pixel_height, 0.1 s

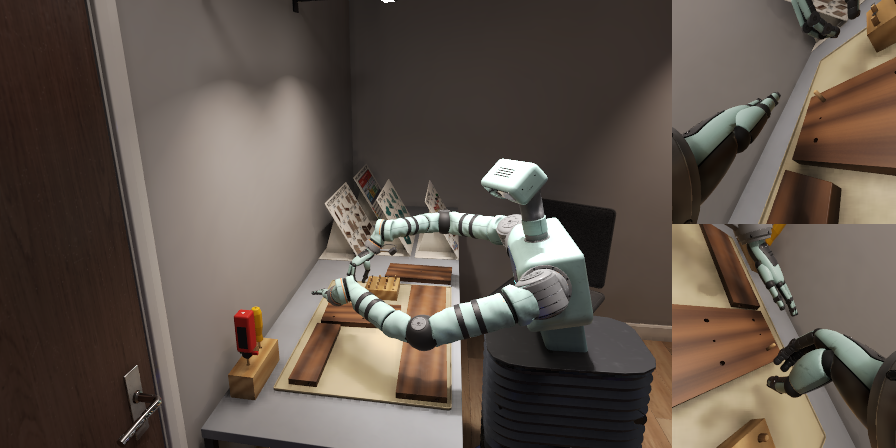R 56 721 1580, -5 100 -2, -95 -5 -30, 17, tips 13 25 104, 20 54 105, 5 54 105. L -55 768 1442, -15 96 25, 50 29 -81, 25, tips 47 -87 63, 22 -120 81, 3 -129 86. Base. Camera 821, -1 31 95, 100 4 0

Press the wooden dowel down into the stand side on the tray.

R371280086500513497499t500500500m500500500 L330308042501492502499t500500500m500500500 B500500500
